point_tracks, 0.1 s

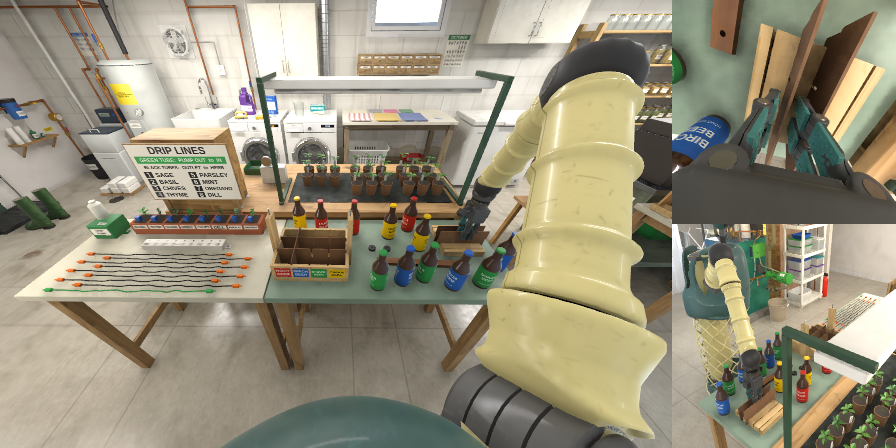R 550 41 956, 0 78 63, 1 -63 78, 22. Base. Camera 1515, 0 -78 -62
0: (474.8, 209.6, 0.881)
1: (466.1, 235.8, 0.940)
2: (461.7, 229.3, 0.972)
base: (0.000, 0.000, 0.000)

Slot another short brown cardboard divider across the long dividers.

0: (474.3, 209.6, 0.881)
1: (464.7, 234.1, 0.948)
2: (462.6, 231.0, 0.964)
